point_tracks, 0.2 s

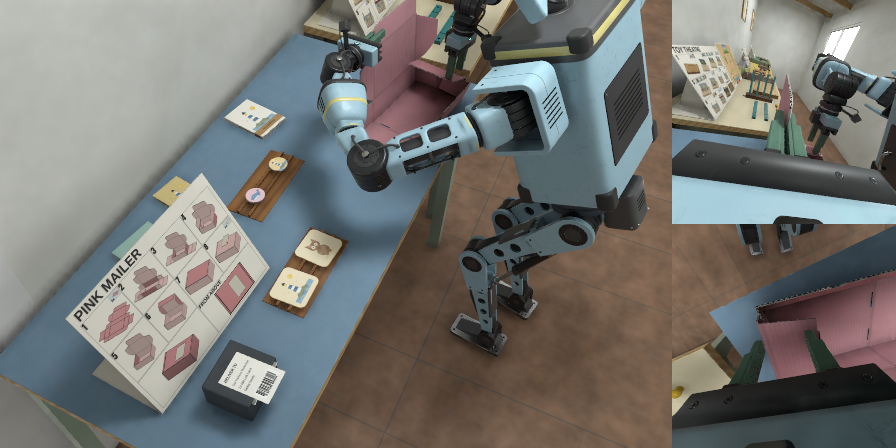R 354 -460 1844, -7 72 69, -58 53 -62, 57. L 119 -519 1685, 58 -62 53, 81 39 -43, 3. Base. Camera 2041, 0 -64 -77
0: (462.2, 31.1, 1.761)
1: (459.4, 64.1, 1.867)
2: (447.6, 73.8, 1.820)
10: (353.8, 53.4, 1.621)
11: (382.0, 33.5, 1.680)
12: (375.0, 31.3, 1.690)
base: (0.000, 0.000, 0.000)

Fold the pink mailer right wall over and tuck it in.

0: (462.8, 31.6, 1.766)
1: (460.6, 63.6, 1.875)
2: (447.1, 74.6, 1.822)
10: (353.6, 53.8, 1.622)
11: (382.1, 33.9, 1.680)
12: (374.5, 31.6, 1.691)
